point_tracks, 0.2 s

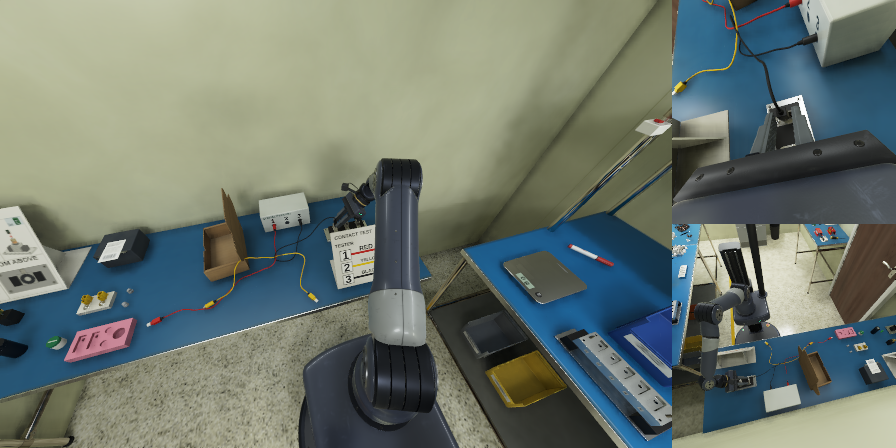R 7 -8 916, -65 64 41, -28 -70 65, 24. Base. Camera 737, 0 -68 -74
0: (357.1, 201.2, 0.867)
1: (338.3, 224.9, 0.902)
2: (335.3, 217.4, 0.931)
base: (0.000, 0.000, 0.000)

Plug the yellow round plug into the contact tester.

0: (358.6, 199.9, 0.865)
1: (339.7, 223.7, 0.900)
2: (336.6, 216.2, 0.928)
